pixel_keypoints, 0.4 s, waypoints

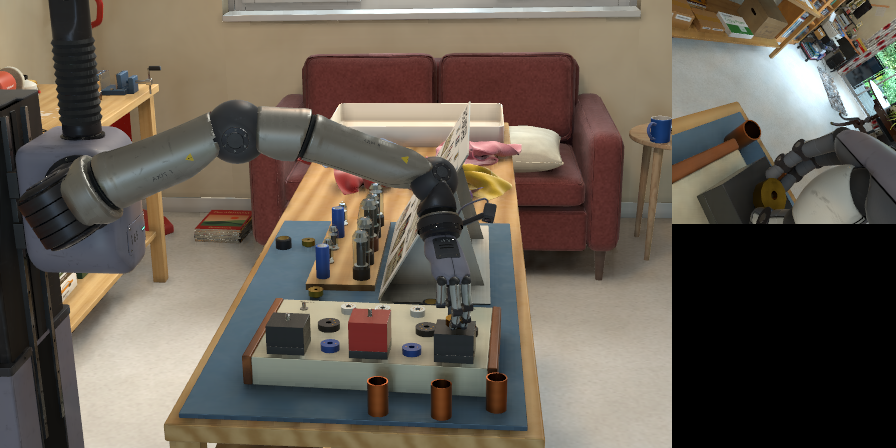R 170 132 1508, 3 95 30, 11 30 -95, 22, tips 12 21 105, 21 55 105, 5 56 105, -8 36 47. Base. Camera 718, -3 -95 -31

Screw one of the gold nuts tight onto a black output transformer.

R618518499601632496635643504t500495499i500506500m500506500r500499504 B500500500
